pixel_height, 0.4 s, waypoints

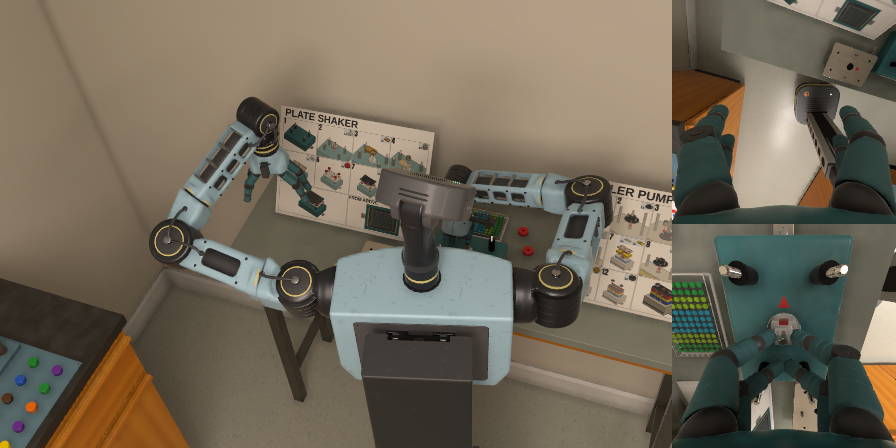R 110 1566 1278, 1 100 0, -37 0 -93, 12, tips 19 -15 131, 19 14 131, -19 6 128, -19 -6 128. L -293 1294 1254, 0 100 0, 99 0 -12, 112, tips 19 66 131, 19 -66 131, -19 -66 131, -19 66 131. Base. Camera 1638, -9 75 66, 99 12 0

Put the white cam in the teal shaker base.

R457245070500500500498t500499500i500501500m500501500r500499500 L276190344 B500500500
